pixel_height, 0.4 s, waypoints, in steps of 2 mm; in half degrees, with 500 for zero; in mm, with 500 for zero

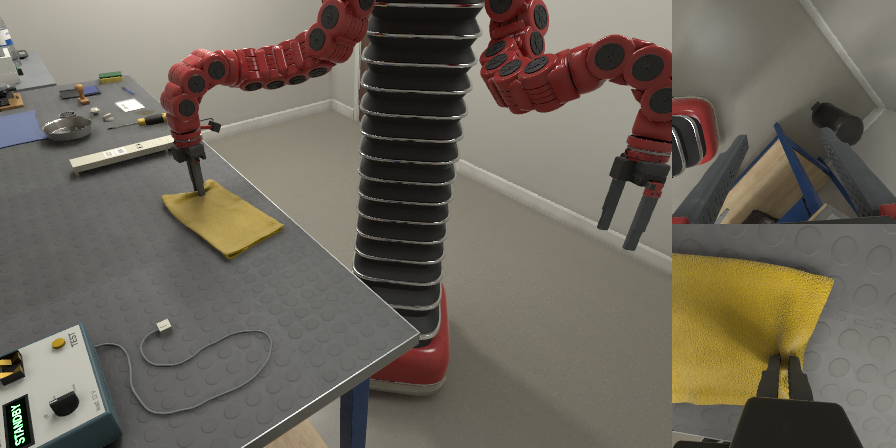R -363 578 970, 1 100 0, -69 0 72, 9. L 508 463 621, -10 97 -22, -8 -23 -97, 80. Camera 1496, 0 58 81, 100 0 0

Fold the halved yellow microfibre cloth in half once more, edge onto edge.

R199190459499500500497 L616232517
